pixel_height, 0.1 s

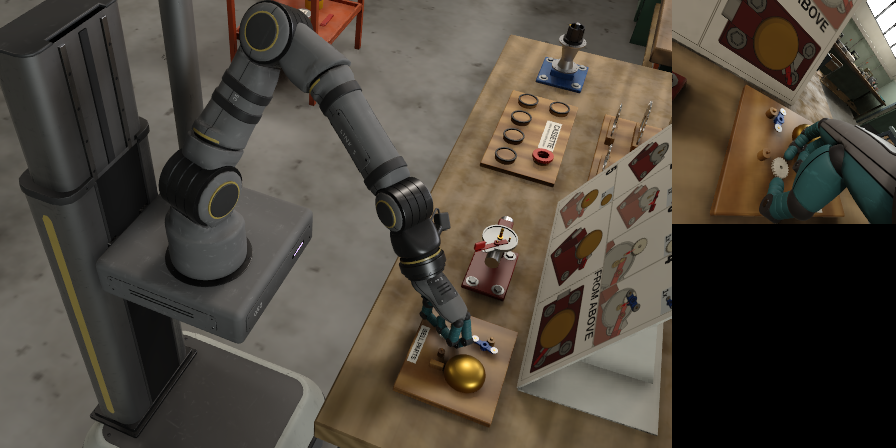R 195 844 637, -1 100 0, 60 0 -80, 14, tips 14 20 89, 14 58 90, 5 37 62. Base. Camera 855, 3 70 72, 100 -4 0

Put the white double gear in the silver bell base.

R441336007500500500504t500497501i499503501m500500500 B500500500
